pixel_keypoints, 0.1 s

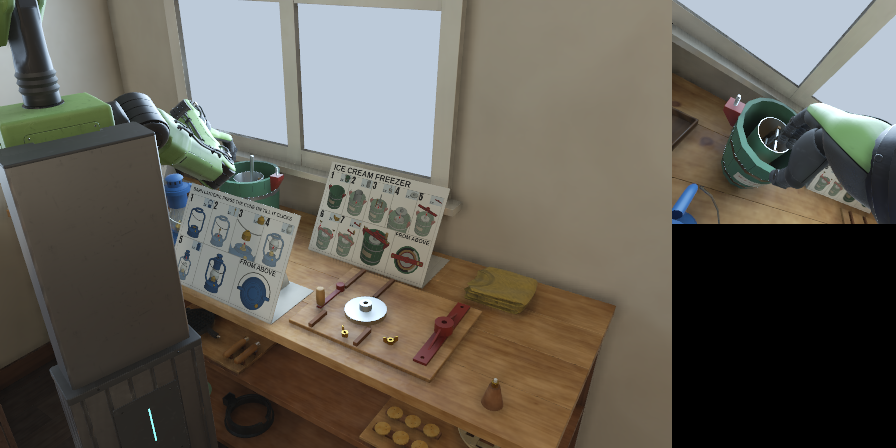R -373 -199 1815, 7 88 47, 69 -38 61, 42, tips 15 19 125, 24 75 126, 6 75 126, -10 41 66. Base. Camera 918, -2 -89 -46

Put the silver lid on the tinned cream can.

R378356502379412504391404500t500500500i500499500m500500500r500500499 B488500487
